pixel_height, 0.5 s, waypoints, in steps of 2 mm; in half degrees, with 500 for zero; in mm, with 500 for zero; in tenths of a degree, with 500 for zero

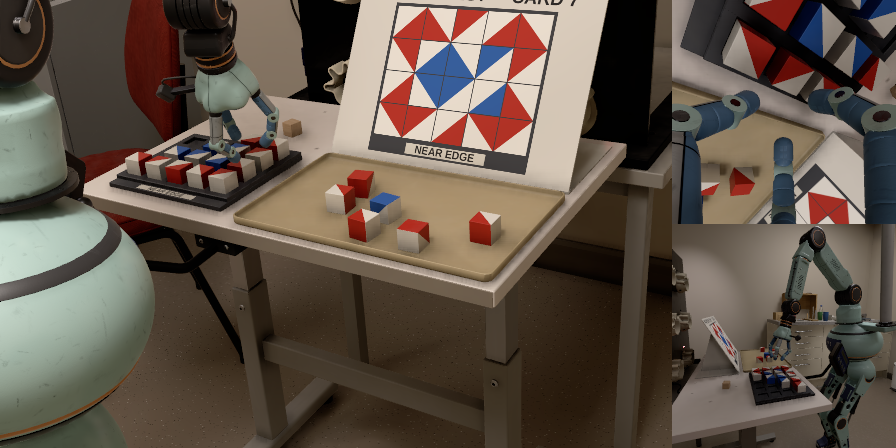R -191 507 1311, 9 95 31, 49 -31 82, 45, tips 0 -30 146, 27 15 147, -27 15 147. Base. Camera 1312, -4 45 89, 100 9 0

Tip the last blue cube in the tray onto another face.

R313156402542570508500t500500500i500500500m500500500 B500500500
